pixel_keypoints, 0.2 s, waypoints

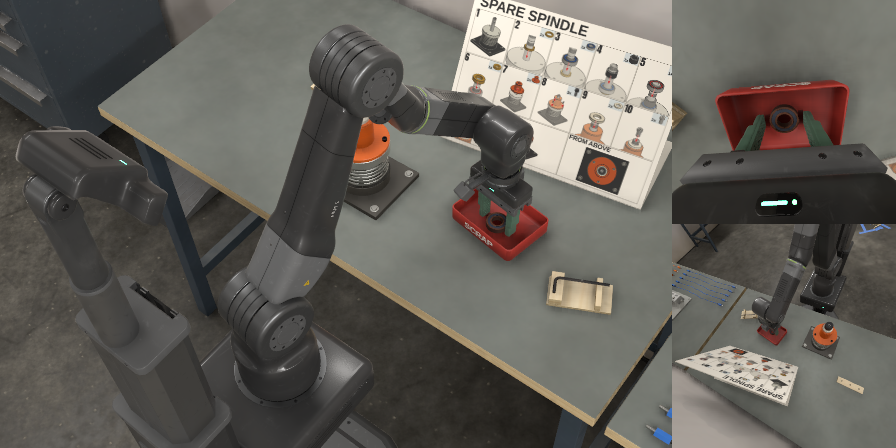R 302 -9 1671, 9 62 78, -64 -57 52, 55. Base. Camera 1349, -9 -62 -78

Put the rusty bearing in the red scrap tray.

R661377445673463448642429449 B500500500
